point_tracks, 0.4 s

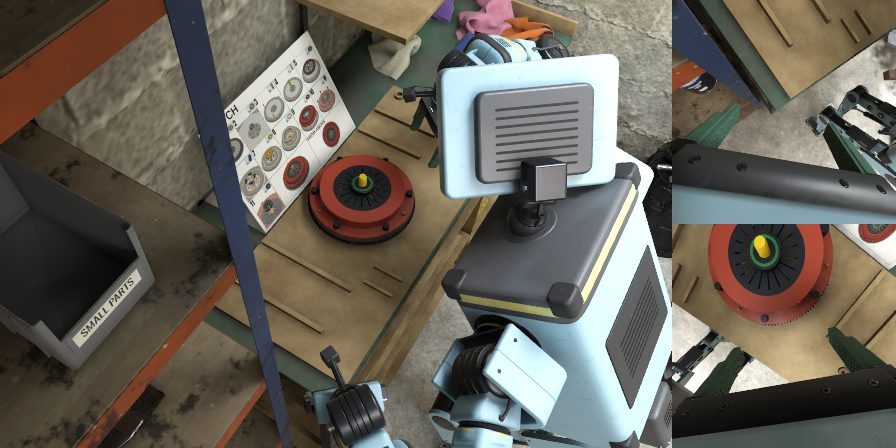R 205 -186 1414, -24 61 76, -27 -79 55, 110. L 11 305 1107, -9 12 99, 98 -16 11, 110. Base. Camera 1237, 0 -57 -82
0: (442.8, 103.7, 1.323)
1: (433.7, 163.5, 1.378)
2: (413.9, 123.3, 1.450)
10: (348.2, 402.8, 0.988)
11: (375.9, 384.5, 1.113)
12: (305.6, 397.9, 1.100)
base: (0.000, 0.000, 0.000)

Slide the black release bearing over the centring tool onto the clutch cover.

done
